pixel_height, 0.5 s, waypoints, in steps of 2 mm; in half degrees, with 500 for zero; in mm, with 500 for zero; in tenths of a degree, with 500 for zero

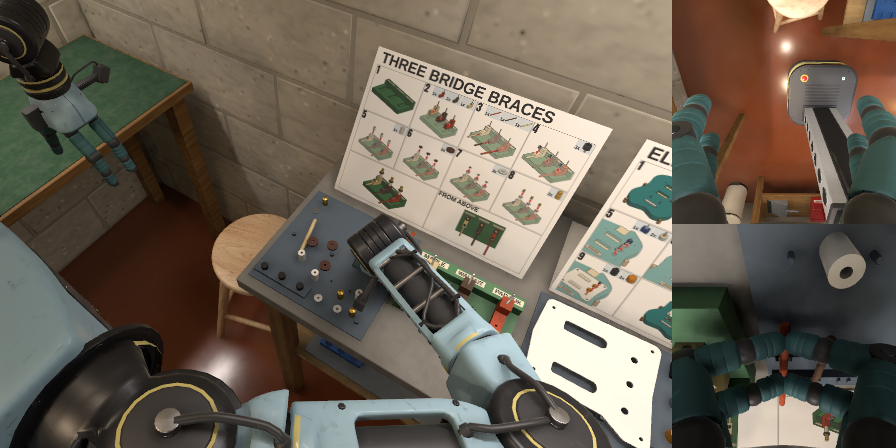R 117 688 391, 21 92 33, -85 0 52, 0, tips 19 -6 108, 19 8 109, -19 5 108, -19 -5 108. L -392 506 500, 0 100 0, 86 0 -52, 112, tips 19 66 131, 19 -66 131, -19 -66 131, -19 66 131. Base. Camera 1553, 2 81 59, 100 -2 0

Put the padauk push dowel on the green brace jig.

R389268438499500501500t500505496i500491493m500492494r500508494 L091155524500500500500 B500501500
